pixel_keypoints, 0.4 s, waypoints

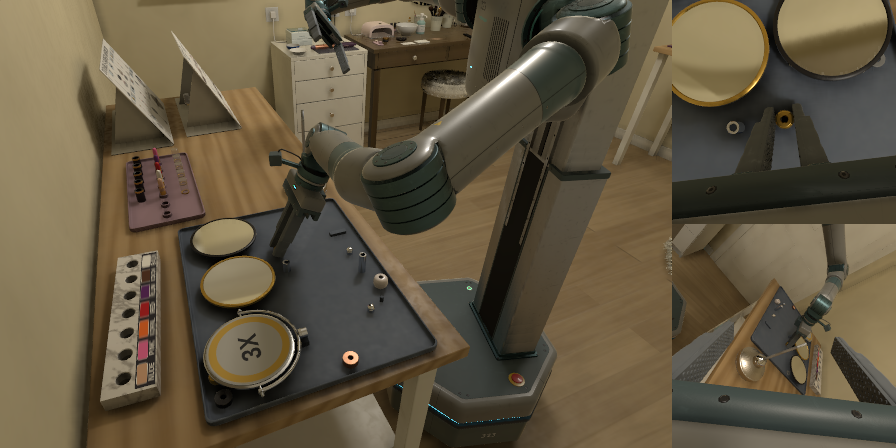R -11 -484 1203, 20 81 -55, -57 -36 -74, 128. L -129 51 944, -43 81 40, -33 -55 77, 23. Base. Camera 614, 0 -81 -58

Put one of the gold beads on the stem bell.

L463447481440512473442519492
